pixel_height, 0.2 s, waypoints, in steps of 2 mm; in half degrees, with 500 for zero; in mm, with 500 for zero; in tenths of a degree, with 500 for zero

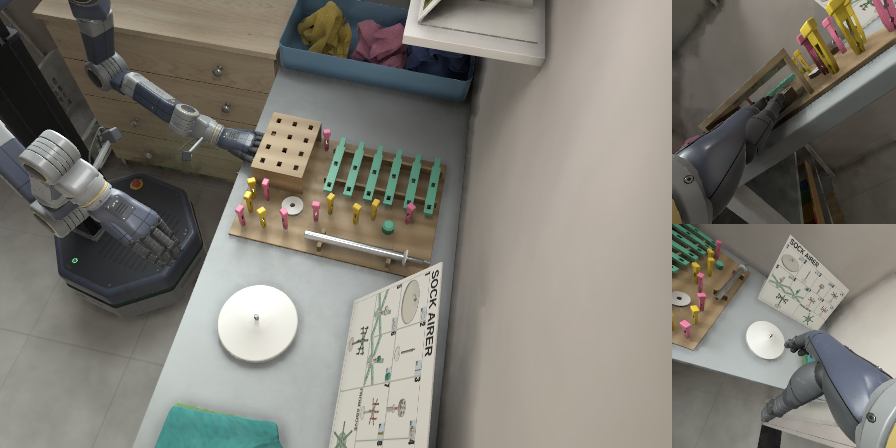R -331 871 480, 0 100 0, 91 0 -41, 96, tips 15 -12 123, 21 106 124, 4 106 125, -13 107 122, -28 104 102. L -176 1150 870, 53 83 -14, -81 55 21, 30, tips 55 -104 75, 27 -144 97, 4 -153 102, -17 -145 97, -39 -119 90. Base. Camera 1893, 3 86 51, 100 -3 0

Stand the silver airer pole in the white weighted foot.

R150238511500500500500 L257164371500500501498t501500499i500504503m500501501r500501500l499497496
